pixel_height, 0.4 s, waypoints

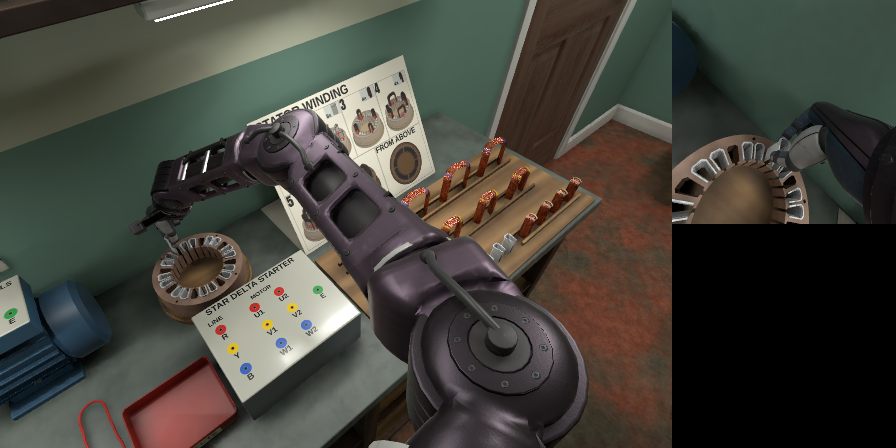R -354 579 493, -2 99 -11, -74 5 67, 3, tips 12 27 105, 13 50 105, 6 36 57, -8 35 51, -18 34 46. Base. Camera 674, -3 74 67, 100 4 0

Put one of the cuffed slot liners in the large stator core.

R170240092500500500497t500505499i501496499m500500499r500500500l500500500 B500500500
